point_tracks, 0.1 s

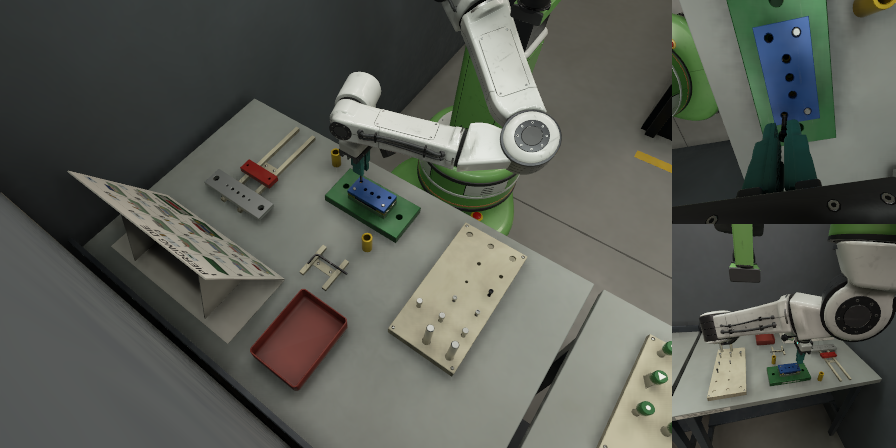R 60 -137 1118, 6 53 85, -61 69 -39, 9. Base. Camera 993, -6 -53 -85
0: (358.8, 131.4, 1.016)
1: (363.3, 162.2, 1.123)
2: (356.3, 170.0, 1.112)
base: (0.000, 0.000, 0.000)

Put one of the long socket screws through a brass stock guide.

0: (358.9, 132.2, 1.018)
1: (362.3, 164.1, 1.124)
2: (357.4, 169.4, 1.116)
